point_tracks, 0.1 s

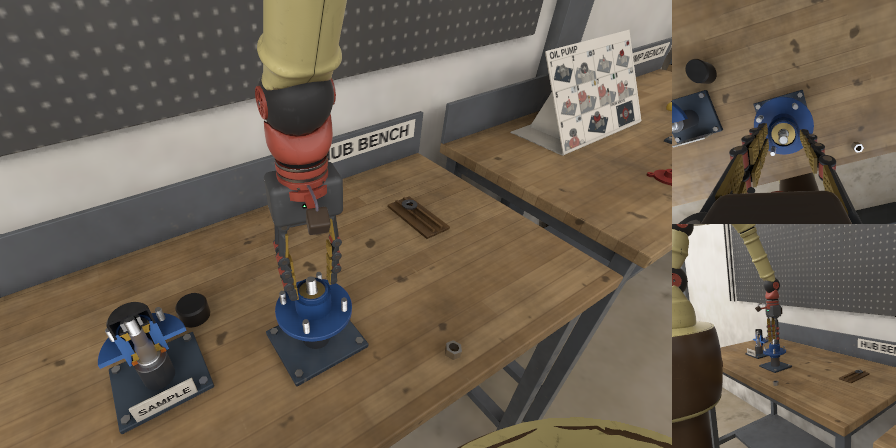R -38 79 606, 2 78 62, 95 -21 23, 51. Base. Camera 595, -2 -79 -62
0: (304.8, 211.5, 0.531)
1: (287.1, 280.6, 0.598)
2: (332.6, 269.4, 0.614)
base: (0.000, 0.000, 0.000)

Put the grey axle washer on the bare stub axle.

0: (307.9, 195.0, 0.527)
1: (285.9, 267.4, 0.592)
2: (339.5, 254.9, 0.610)
